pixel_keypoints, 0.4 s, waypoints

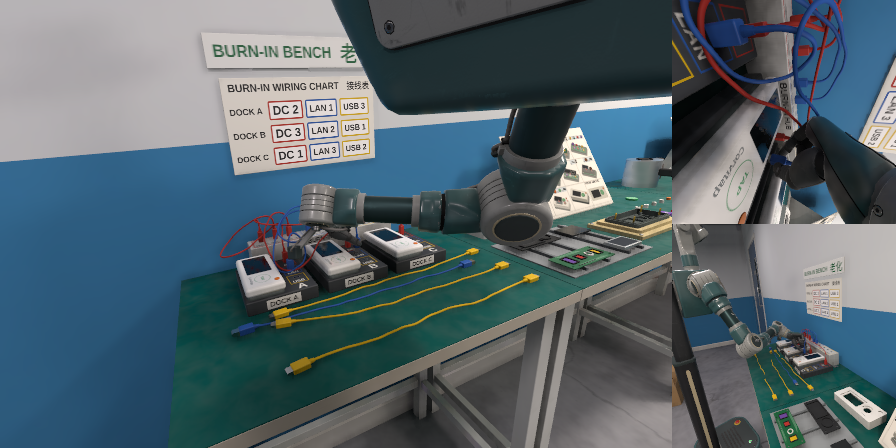R 46 41 773, 68 49 55, -44 -32 84, 1, tips 15 36 124, 16 60 125, 7 45 63, -10 43 56, -22 42 51. Base. Camera 345, -7 -95 -31

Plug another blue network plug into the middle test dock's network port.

R483494505518530509516528500t501509497i501491497m500500500r500500500l501500501 B500500500
